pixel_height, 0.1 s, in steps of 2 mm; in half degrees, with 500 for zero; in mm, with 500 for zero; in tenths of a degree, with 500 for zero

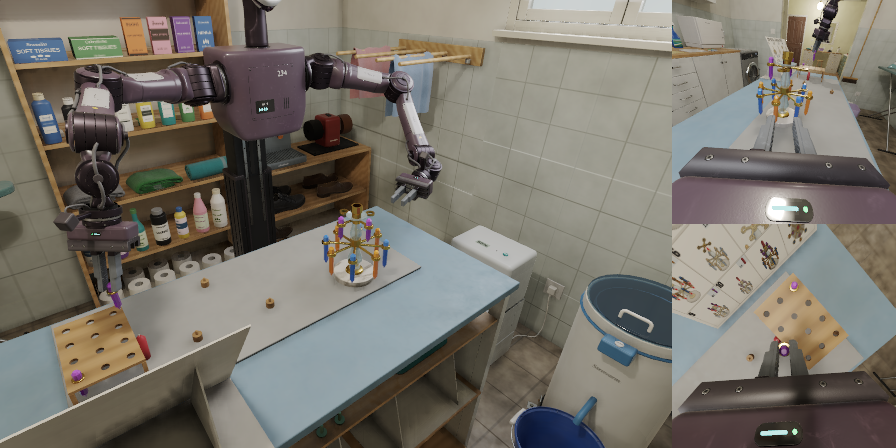R -430 487 617, -1 96 -28, -100 -1 2, 14. L 200 545 1118, -59 17 -79, -80 0 60, 25. Base. Camera 1521, 1 49 87, 100 -1 0

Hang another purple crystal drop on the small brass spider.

R143273521502468498493 L398199488 B500500500
